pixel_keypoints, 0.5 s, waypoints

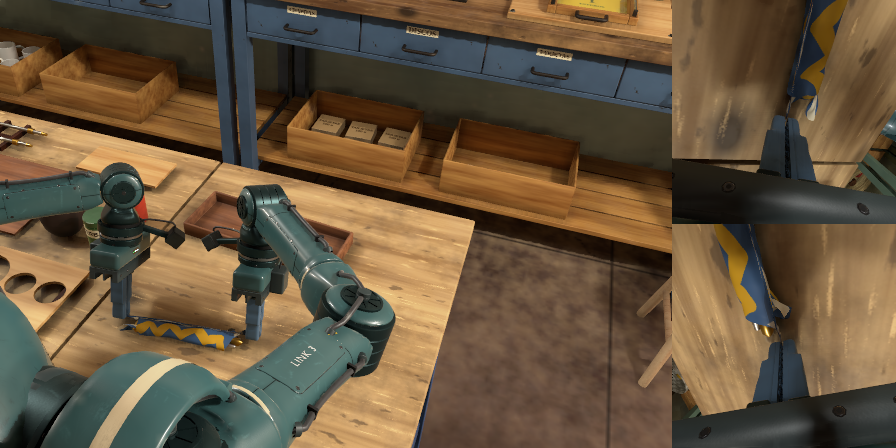R -130 168 1044, -11 94 33, 18 -31 93, 2. L -348 138 1070, -11 94 33, -18 31 -93, 2. Base. Camera 816, 4 -77 -63

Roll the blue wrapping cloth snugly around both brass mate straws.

R420569480416667503420657498 L277537479283634503287625497 B500500500
